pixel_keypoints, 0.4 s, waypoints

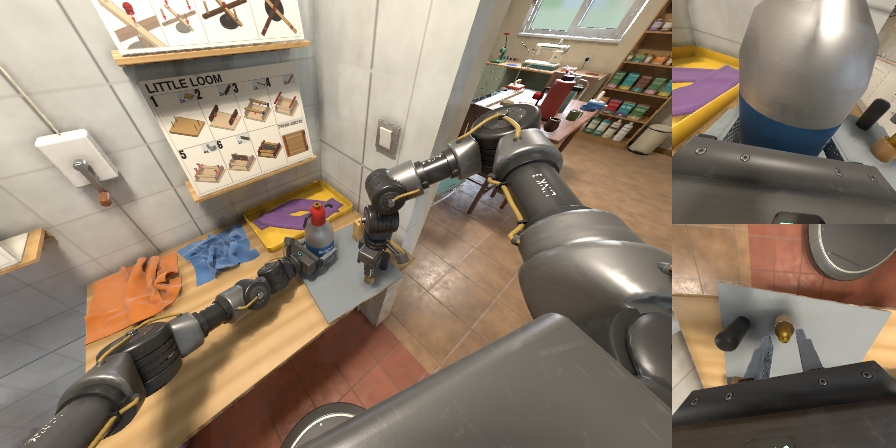R 109 135 692, 0 71 70, -58 57 -58, 33. L -47 70 785, 64 -40 65, 76 46 -47, 92. Base. Head -22 45. Camera 667, 0 -71 -70

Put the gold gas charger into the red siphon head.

R538533526537561523529577524 L460555502497540506475518498 B500500500 E499500
